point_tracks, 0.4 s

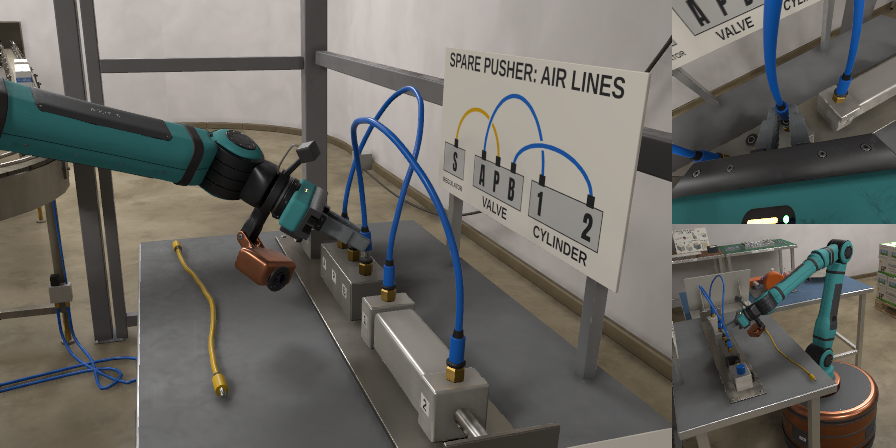R 37 23 974, 87 49 10, -7 32 -95, 15. Camera 452, 1 -95 -31
0: (289.4, 198.8, 0.961)
1: (360.0, 234.8, 0.990)
2: (359.3, 242.7, 0.957)

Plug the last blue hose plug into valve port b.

0: (294.8, 175.4, 0.943)
1: (362.2, 220.6, 0.967)
2: (361.7, 224.9, 0.948)
